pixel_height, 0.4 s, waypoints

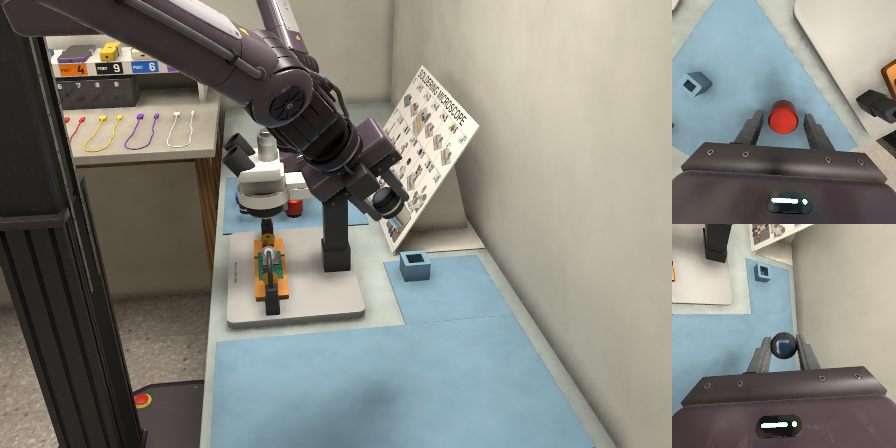R 65 377 730, 51 75 42, 79 -60 10, 35. L -99 615 1207, 0 100 0, -61 0 -80, 58. Base. Camera 655, 0 49 87, 100 1 0

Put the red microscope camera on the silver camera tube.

R385200278500500500483 L292203026500500500500 B500500500
